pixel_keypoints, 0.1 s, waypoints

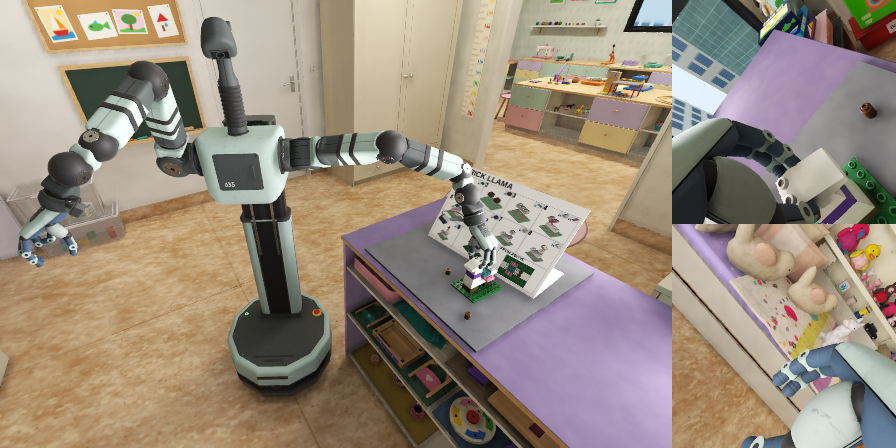R -613 70 691, 2 83 55, -87 29 -40, 47, tips 13 9 104, 20 69 105, 5 69 105, -8 34 55. L 424 112 943, 2 84 55, -48 -47 74, 26, tips 12 -18 104, 21 -56 105, 6 -57 105, -8 -36 47. Base. Camera 752, -3 -84 -55

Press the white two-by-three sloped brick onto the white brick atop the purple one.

R190476500241537502200555498t500500500i500499500m501500500r500500500 L649504498633546502648562495t500501500i500499500m500499500r500501501 B500500500
